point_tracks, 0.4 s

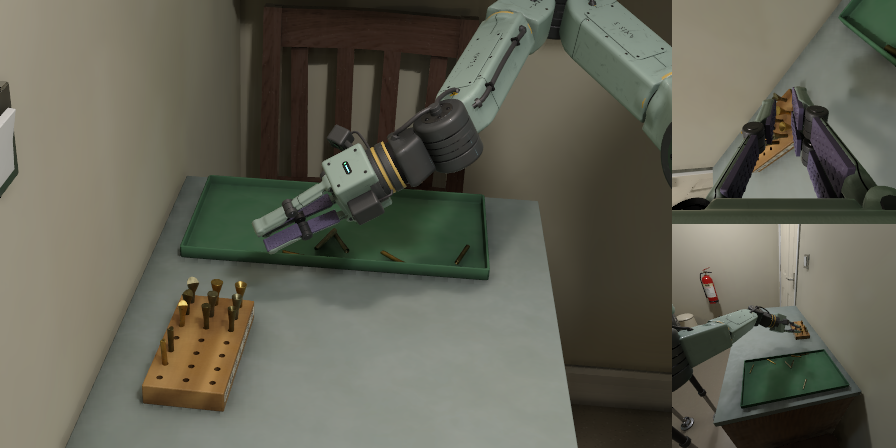R -80 5 1389, -88 46 10, 31 41 86, 16. Base. Camera 790, 4 -87 -49
0: (356.2, 182.6, 1.376)
1: (265.2, 221.2, 1.373)
2: (275.7, 233.1, 1.404)
base: (0.000, 0.000, 0.000)

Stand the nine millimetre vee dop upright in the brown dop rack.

0: (355.6, 173.9, 1.384)
1: (266.0, 211.9, 1.395)
2: (280.5, 228.6, 1.419)
